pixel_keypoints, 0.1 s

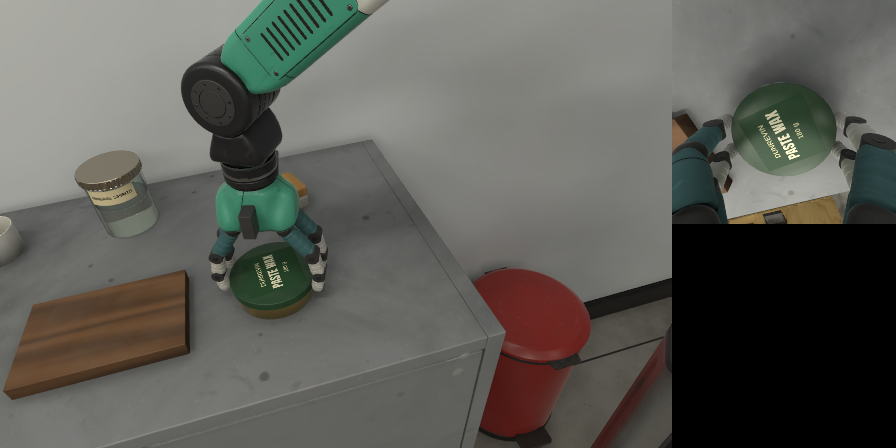R -83 61 581, 6 76 64, 100 0 -9, 108, tips 19 -63 148, 18 61 148, -18 61 148, -18 -61 149. Camera 447, -7 -77 -64

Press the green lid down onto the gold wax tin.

R420454494394563493478565496t500507501i500488501m500488502r500511501
